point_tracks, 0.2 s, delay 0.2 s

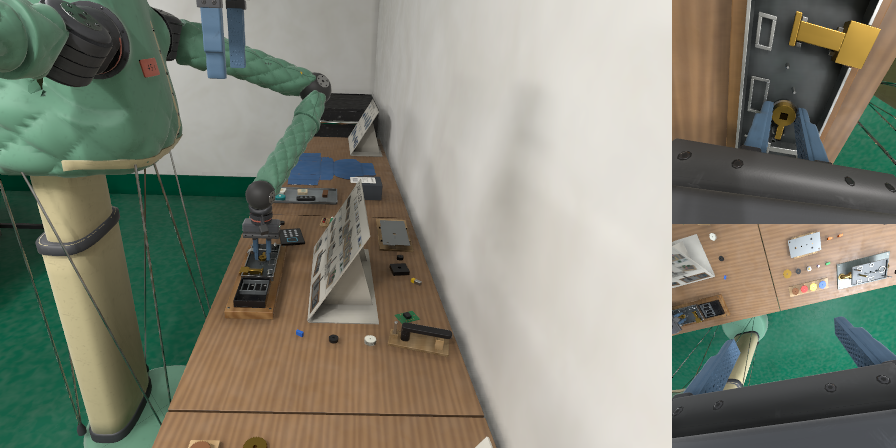R -137 -204 560, -3 90 43, 0 43 -90, 110. L -235 101 1415, -4 90 42, -100 -3 -2, 26. Base. Camera 745, 3 -91 -42
0: (220.0, -48.5, 0.509)
1: (237.4, 57.3, 0.619)
2: (214.7, 67.2, 0.501)
10: (260.5, 220.7, 1.365)
11: (254.6, 254.4, 1.415)
12: (268.9, 254.9, 1.416)
base: (0.000, 0.000, 0.000)

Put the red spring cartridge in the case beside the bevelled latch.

0: (220.1, -48.5, 0.509)
1: (237.5, 57.3, 0.619)
2: (214.7, 67.3, 0.502)
10: (260.6, 220.1, 1.363)
11: (252.5, 253.8, 1.414)
12: (271.2, 254.4, 1.415)
